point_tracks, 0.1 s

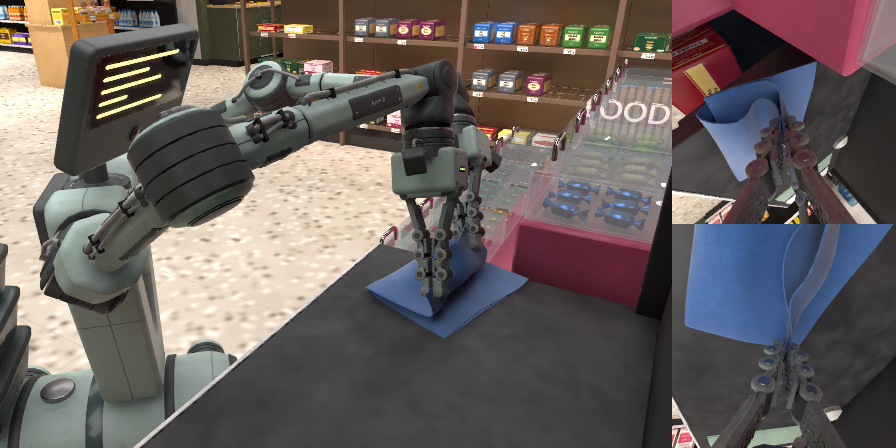R 122 72 691, 5 100 1, 83 -3 -56, 2. L 190 22 796, 4 94 -33, 75 -24 -61, 3. Camera 1350, -1 -91 -41
0: (429.1, 184.1, 0.690)
1: (425.1, 280.6, 0.697)
2: (441.9, 281.1, 0.684)
10: (458.7, 162.4, 0.835)
11: (475.2, 236.9, 0.789)
12: (461.0, 240.4, 0.803)

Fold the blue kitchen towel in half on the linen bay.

0: (432.1, 188.4, 0.688)
1: (428.4, 284.9, 0.696)
2: (443.7, 285.6, 0.685)
10: (460.4, 168.0, 0.834)
11: (478.1, 243.0, 0.789)
12: (465.6, 246.3, 0.802)
